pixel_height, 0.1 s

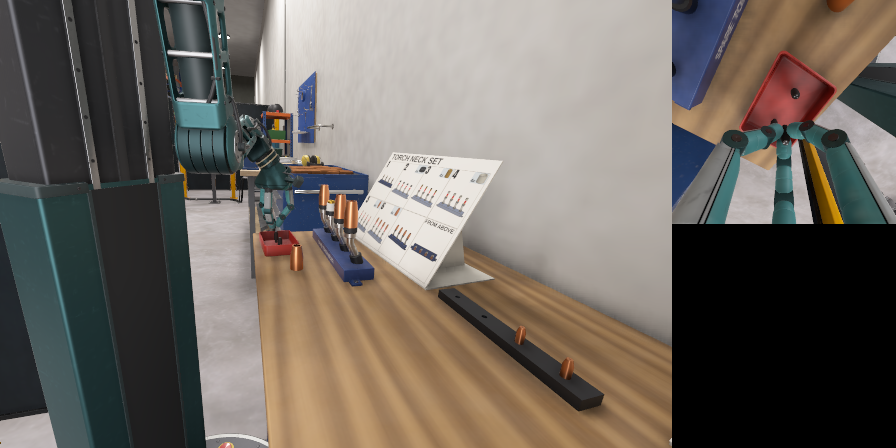R -160 213 792, 0 100 0, -93 0 -38, 7, tips 0 -10 153, 11 7 152, -10 6 153. Base. Camera 283, 1 26 97, 100 -4 0

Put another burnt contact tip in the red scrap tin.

R273221069500500500493t500509496i489494494m512493493
